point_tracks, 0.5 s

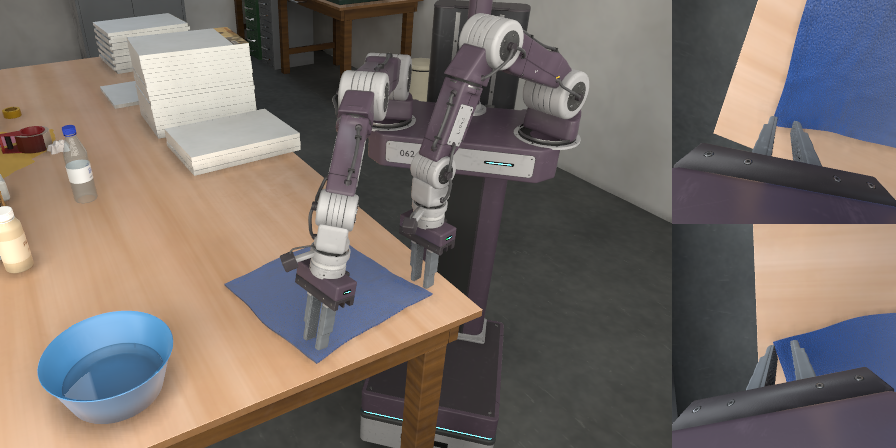R -37 213 1095, -15 90 40, -66 -39 64, 24. L 186 116 1259, 0 85 52, -66 -39 64, 24. Camera 1546, 0 -85 -52
0: (324.3, 281.1, 1.048)
1: (322.7, 342.6, 1.081)
2: (307.8, 330.4, 1.110)
10: (426.0, 229.7, 1.196)
11: (413.8, 272.3, 1.273)
12: (429.2, 281.5, 1.245)

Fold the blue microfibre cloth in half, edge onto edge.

0: (324.6, 293.7, 1.061)
1: (323.0, 354.0, 1.095)
2: (308.3, 341.7, 1.123)
10: (425.1, 240.8, 1.211)
11: (413.1, 282.3, 1.287)
12: (428.3, 291.6, 1.259)
